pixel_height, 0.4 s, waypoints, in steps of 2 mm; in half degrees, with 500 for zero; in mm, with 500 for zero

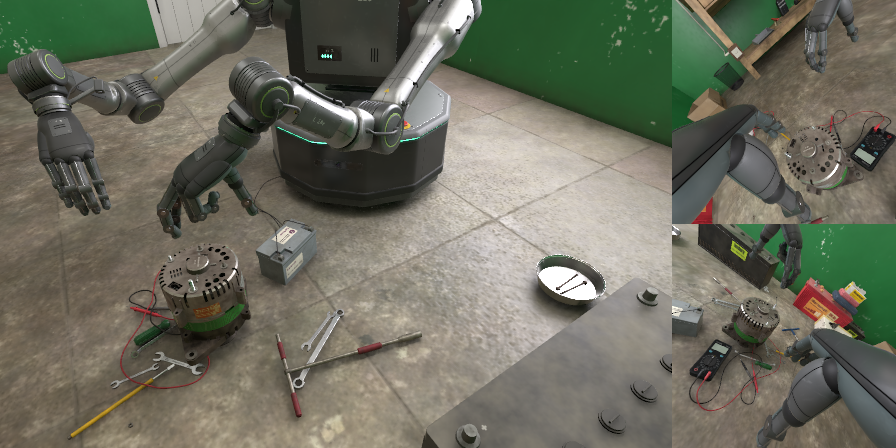R -522 469 736, 1 100 0, 51 0 -86, 114, tips 18 -13 147, 25 124 148, 5 125 149, -15 125 145, -33 123 122. L -228 435 580, 0 100 1, 94 -1 35, 114, tips 18 12 147, 28 -122 149, 8 -123 149, -12 -48 78, -25 -46 71. Camera 761, -2 62 79, 100 3 0

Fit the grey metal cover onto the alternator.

R097188146 L241212166502501500500t500501500i500499499m500498500r500500500l500500500
